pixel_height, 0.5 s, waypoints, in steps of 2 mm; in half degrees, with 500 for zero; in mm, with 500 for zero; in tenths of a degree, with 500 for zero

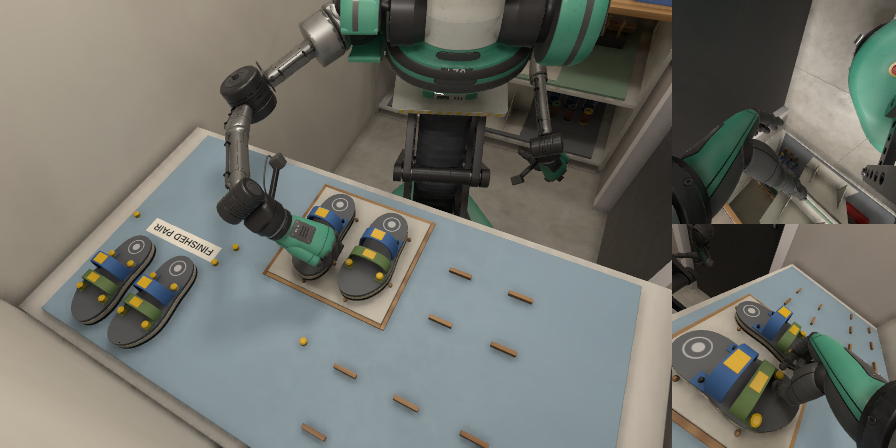R -93 694 424, 6 99 16, 94 0 -33, 9, tips 15 29 124, 16 63 125, 6 44 68, -10 41 61, -21 40 55. L 494 943 837, -5 61 79, -72 -57 39, 96, tips 15 12 123, 21 -106 124, 4 -106 125, -13 -107 122, -28 -104 102. Base. Camera 1596, -8 81 58, 99 10 0

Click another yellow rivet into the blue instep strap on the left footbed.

R324251451500500500504t500498500i500503500m500500505r500499505l500499504 L534164326 B500500500
